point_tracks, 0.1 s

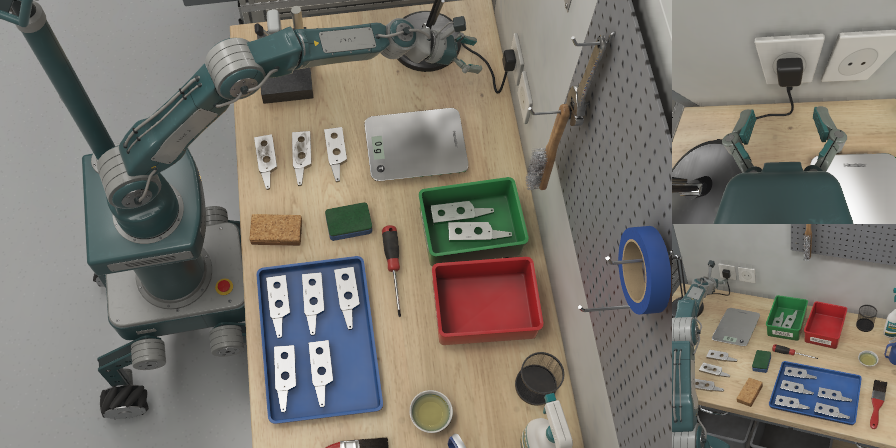R 309 -369 1991, 91 10 40, 9 90 -43, 63. Base. Camera 1814, -5 -42 -91
0: (428.4, 44.8, 1.942)
1: (472.9, 39.3, 2.009)
2: (478.9, 70.4, 1.973)
base: (0.000, 0.000, 0.000)

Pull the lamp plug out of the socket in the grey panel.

0: (437.3, 49.4, 1.951)
1: (481.6, 45.0, 2.016)
2: (487.2, 73.3, 1.983)
